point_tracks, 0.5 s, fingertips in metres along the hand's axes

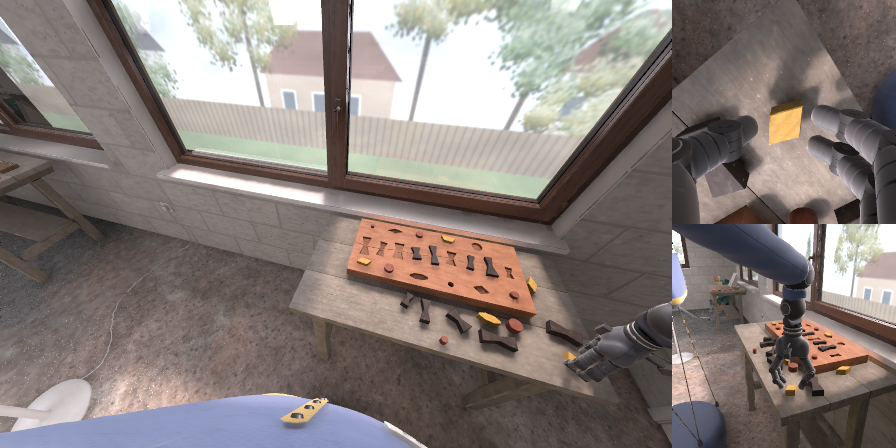R 717 395 652, 1 71 70, -83 40 -40, 46, tips 0 -35 176, 15 34 178, -15 33 178. Base. Camera 792, -1 -71 -70
0: (617.2, 345.1, 0.568)
1: (585.4, 351.5, 0.666)
2: (576.6, 366.0, 0.639)
3 thumb: (0.000, -0.035, 0.176)
4 index: (0.015, 0.034, 0.178)
5 middle: (-0.015, 0.033, 0.178)
base: (0.000, 0.000, 0.000)

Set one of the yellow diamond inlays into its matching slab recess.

0: (611.3, 347.2, 0.581)
1: (580.0, 354.5, 0.675)
2: (573.0, 365.8, 0.655)
3 thumb: (0.000, -0.028, 0.176)
4 index: (0.015, 0.026, 0.178)
5 middle: (-0.015, 0.025, 0.178)
